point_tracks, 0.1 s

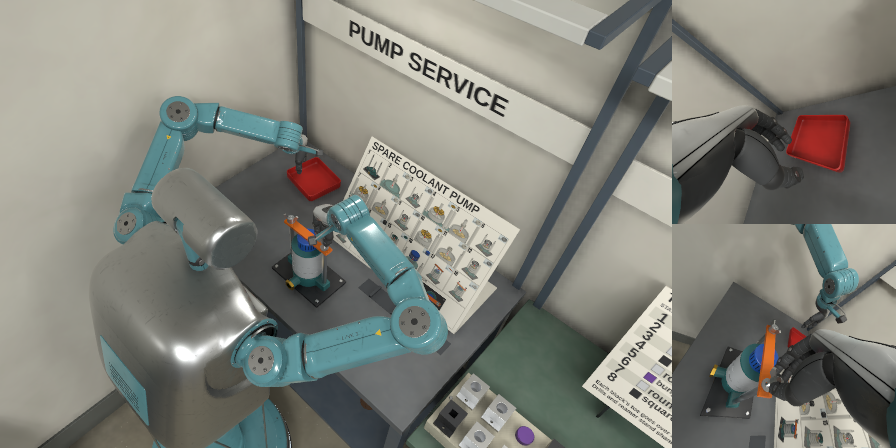R -28 37 1296, -3 65 76, -36 -72 60, 9, tips 15 34 124, 24 58 125, 7 58 125. L -110 -184 1585, -2 65 76, -7 76 -65, 38, tips 15 -20 124, 23 -74 125, 6 -73 125. Base. Camera 1240, 3 -65 -76
0: (324.3, 205.3, 1.205)
1: (325.7, 241.9, 1.287)
2: (321.7, 233.4, 1.305)
3: (0.015, 0.034, 0.124)
4: (0.024, 0.058, 0.125)
5: (0.007, 0.058, 0.125)
10: (298.1, 132.5, 1.493)
11: (298.3, 169.6, 1.566)
12: (300.4, 156.7, 1.604)
13: (0.015, -0.020, 0.124)
14: (0.023, -0.074, 0.125)
15: (0.006, -0.073, 0.125)
base: (0.000, 0.000, 0.000)

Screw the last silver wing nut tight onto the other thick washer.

0: (324.3, 205.8, 1.204)
1: (325.1, 240.6, 1.290)
2: (322.4, 234.7, 1.302)
3: (0.016, 0.045, 0.121)
4: (0.023, 0.052, 0.124)
5: (0.006, 0.053, 0.122)
10: (298.1, 132.5, 1.493)
11: (298.2, 169.7, 1.566)
12: (300.3, 156.7, 1.604)
14: (0.024, -0.074, 0.125)
